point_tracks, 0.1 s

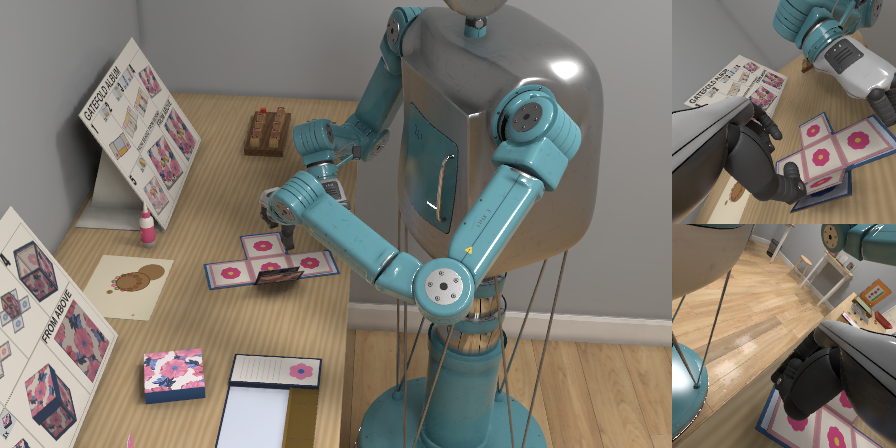R 11 44 1793, 8 85 53, 24 50 -83, 0, tips 21 44 80, 17 47 124, 6 43 75. L -107 19 1671, -7 69 72, 45 66 -60, 22, tips 16 -21 107, 17 -73 107, 6 -43 74. Base. Camera 1040, 3 -84 -54
0: (336.0, 193.0, 1.730)
1: (339.3, 242.3, 1.801)
2: (341.7, 247.6, 1.785)
3: (0.021, 0.044, 0.080)
4: (0.017, 0.047, 0.124)
5: (0.006, 0.043, 0.075)
10: (279.1, 186.7, 1.585)
11: (282.0, 241.1, 1.658)
12: (272.7, 225.9, 1.684)
13: (0.016, -0.021, 0.107)
14: (0.017, -0.073, 0.107)
15: (0.006, -0.043, 0.074)
base: (0.000, 0.000, 0.000)

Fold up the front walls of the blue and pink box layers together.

0: (335.7, 193.0, 1.729)
1: (339.1, 242.4, 1.801)
2: (341.6, 247.6, 1.784)
3: (0.022, 0.044, 0.081)
4: (0.017, 0.047, 0.125)
10: (278.2, 182.4, 1.593)
11: (279.0, 237.9, 1.663)
12: (273.4, 222.1, 1.691)
14: (0.017, -0.073, 0.108)
15: (0.006, -0.044, 0.074)
